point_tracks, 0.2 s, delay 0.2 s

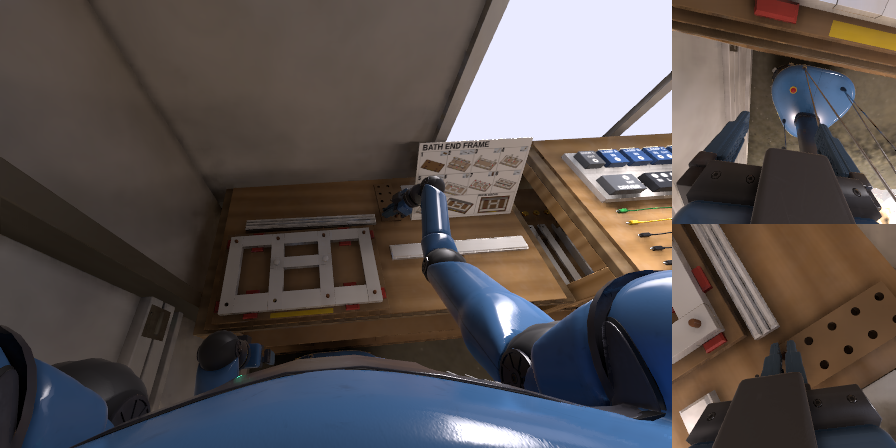R 203 -45 960, -50 34 80, 31 -79 53, 10. L -230 376 659, 0 56 83, 100 -6 4, 94. Base. Head -4 56. Camera 1621, 0 -56 -83
0: (408.0, 199.3, 0.865)
1: (384.9, 214.6, 0.952)
2: (386.4, 208.9, 0.968)
10: (236.7, 355.1, 0.560)
11: (272.5, 357.6, 0.662)
12: (230.6, 361.2, 0.657)
base: (0.000, 0.000, 0.000)
head: (-0.073, 0.978)

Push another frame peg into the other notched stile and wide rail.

0: (406.8, 195.3, 0.830)
1: (383.2, 211.1, 0.919)
2: (384.1, 207.1, 0.930)
10: (236.7, 355.1, 0.560)
11: (272.4, 357.6, 0.662)
12: (230.6, 361.2, 0.657)
